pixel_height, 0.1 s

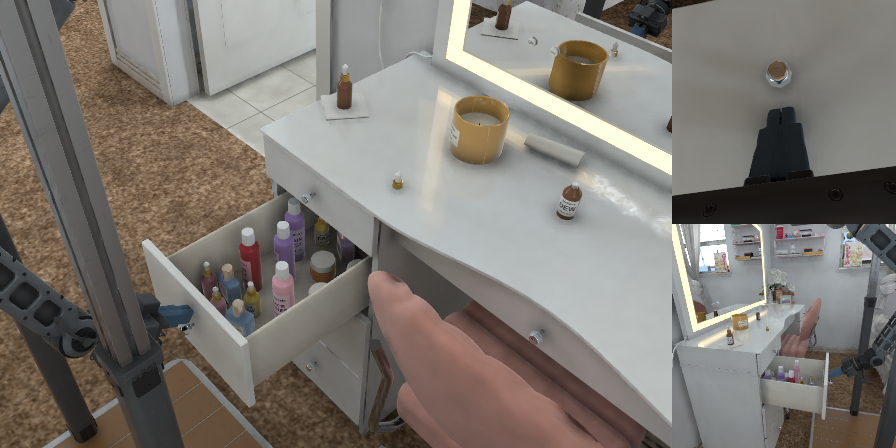R -262 965 765, 61 54 58, -69 0 73, 0. Camera 1097, 1 69 72, 100 -2 0

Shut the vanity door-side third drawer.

R185312132500500500505
